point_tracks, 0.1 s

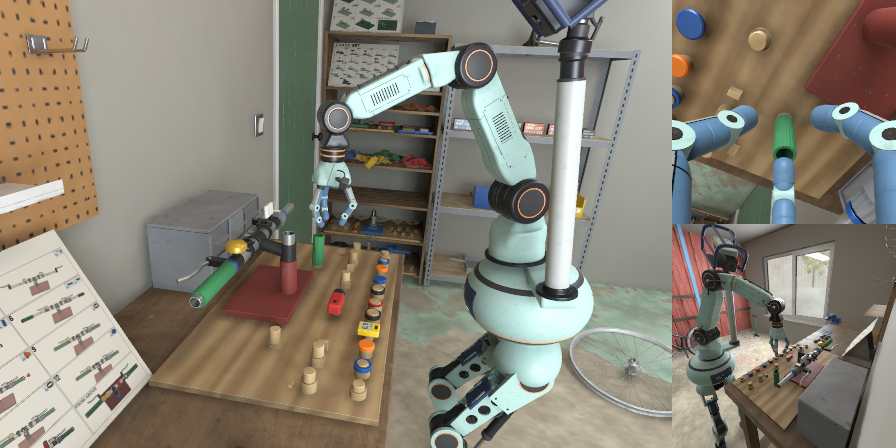R -16 -13 1078, -5 94 33, -98 -11 16, 46, tips 0 -30 147, 27 15 146, -27 15 147. Base. Camera 1410, 5 -94 -34
0: (330.8, 171.2, 1.038)
1: (341.3, 219.3, 1.072)
2: (315.9, 216.5, 1.083)
3: (0.000, -0.030, 0.147)
4: (0.027, 0.015, 0.146)
5: (-0.027, 0.015, 0.147)
base: (0.000, 0.000, 0.000)

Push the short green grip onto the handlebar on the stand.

0: (330.8, 171.2, 1.038)
1: (341.3, 219.3, 1.073)
2: (315.9, 216.5, 1.083)
5: (-0.027, 0.016, 0.147)
base: (0.000, -0.021, 0.000)
